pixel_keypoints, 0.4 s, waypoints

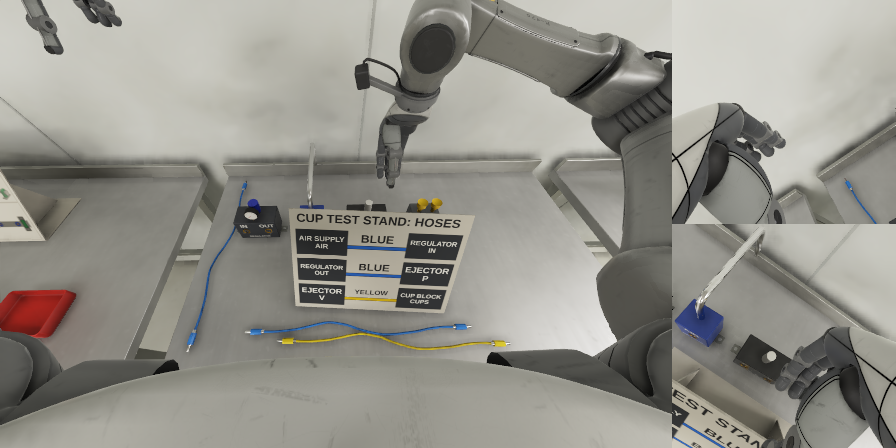R 105 -99 464, -2 89 46, 4 -45 89, 50, tips 13 19 134, 25 84 136, 6 85 135, -11 85 131. L -376 -293 334, 0 57 82, 2 82 -57, 104, tips 9 10 133, 25 -112 135, 7 -113 135, -11 -113 131. Base. Camera 1507, 0 -57 -82

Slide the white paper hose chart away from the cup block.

R552345533546442544543434497t502522496i499486498m500494499r500499500 L147080498 B500500500
